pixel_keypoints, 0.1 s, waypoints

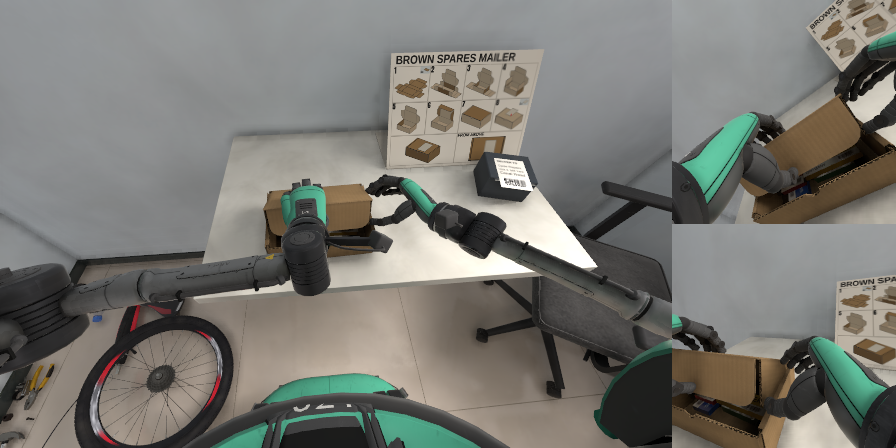R 85 -43 574, -77 21 60, -7 -97 24, 57, tips 19 9 124, 21 81 125, 4 82 125, -12 79 121, -27 82 110. L -43 -17 529, -5 20 98, 11 97 -19, 57, tips 15 -19 124, 21 -92 125, 4 -92 125, -13 -90 122, -27 -82 109. Base. Head -5 48. Camera 535, 1 -60 -80

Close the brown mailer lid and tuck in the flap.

R607437481552472495551450477t498534494i500483497m500493499r500499500l499497499 L477459542480524506478485526t501497500i500512501m500511500r500501500l500502500 B500500500 E498500
